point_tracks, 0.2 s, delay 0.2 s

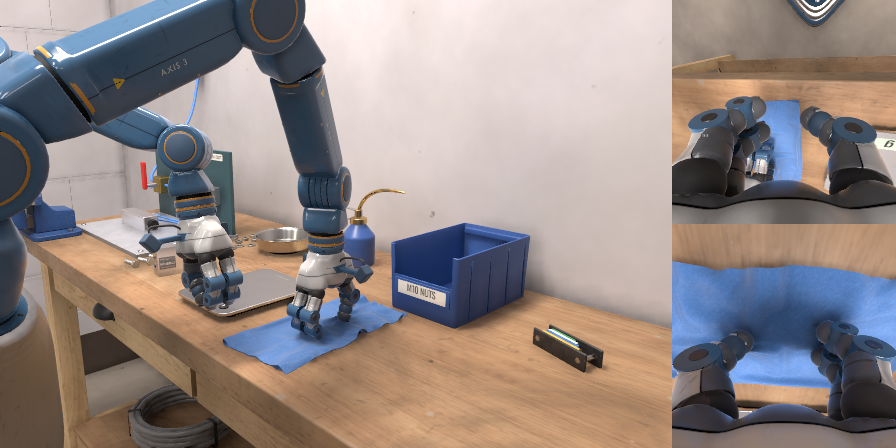R -15 154 921, 1 97 22, -69 17 -71, 58, tips 0 -41 116, 15 39 117, -15 39 117. L -191 104 838, 15 99 7, -66 4 75, 30, tips 0 27 116, 15 -26 117, -15 -25 117. Camera 385, 0 -97 -23
0: (325.1, 246.1, 0.894)
1: (342.0, 309.1, 0.949)
2: (309.3, 322.7, 0.894)
3: (0.000, -0.041, 0.116)
4: (0.015, 0.039, 0.117)
5: (-0.015, 0.039, 0.117)
10: (195.9, 213.1, 0.830)
11: (201.0, 290.6, 0.857)
12: (217.2, 292.2, 0.820)
13: (0.000, 0.027, 0.116)
14: (0.015, -0.026, 0.117)
15: (-0.015, -0.025, 0.117)

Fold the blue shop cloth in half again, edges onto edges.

0: (325.2, 247.7, 0.894)
1: (342.1, 310.6, 0.949)
2: (309.3, 324.3, 0.893)
5: (-0.015, 0.039, 0.118)
10: (196.0, 213.2, 0.830)
11: (200.9, 290.6, 0.857)
12: (217.3, 292.2, 0.820)
